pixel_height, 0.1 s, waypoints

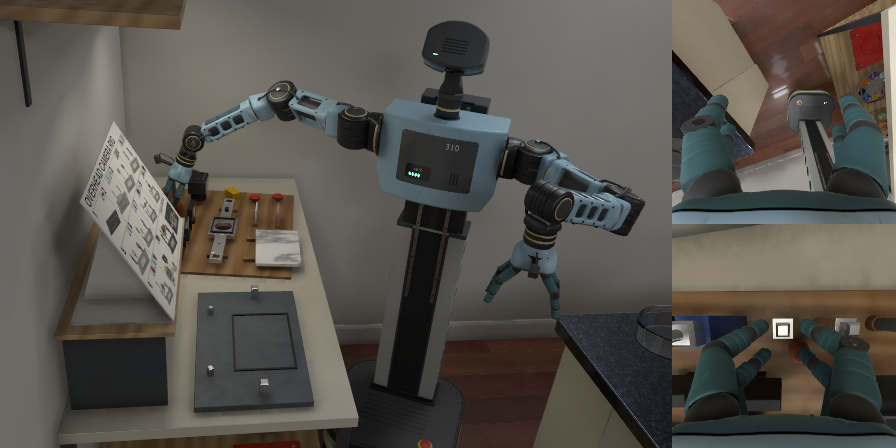R -445 910 1835, -35 94 -1, -5 0 100, 30, tips 19 -23 131, 19 23 131, -19 24 131, -19 -23 131. L 440 694 1071, 0 100 0, -95 0 31, 112, tips 19 66 131, 19 -66 131, -19 -66 131, -19 66 131. Base. Camera 978, 4 46 89, 100 -9 0

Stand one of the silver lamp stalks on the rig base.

R170198069500500500489t500506499i500493499m500493499r500507499 L522299284500500500500 B500500501
